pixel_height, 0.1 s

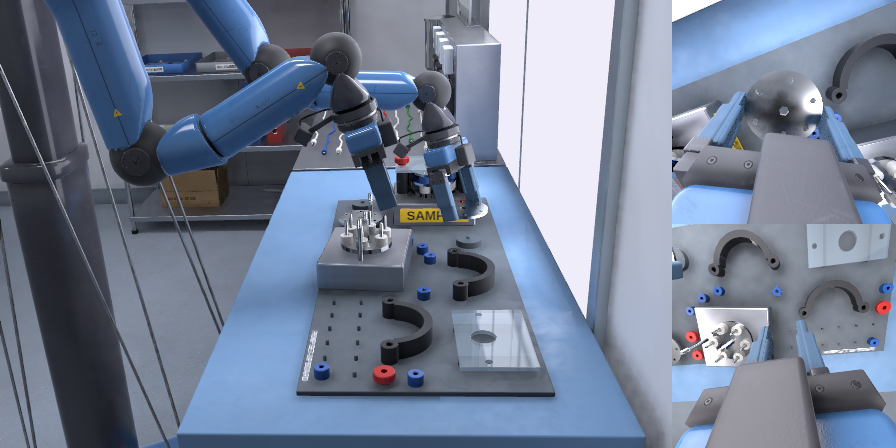R 59 365 1035, 30 95 1, -1 1 -100, 31. L 216 471 1263, 25 95 -17, -57 0 -82, 91. Base. Camera 560, -2 37 93, 100 5 0

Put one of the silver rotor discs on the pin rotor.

R398224146500503512500 L441199111500504500491 B500500500
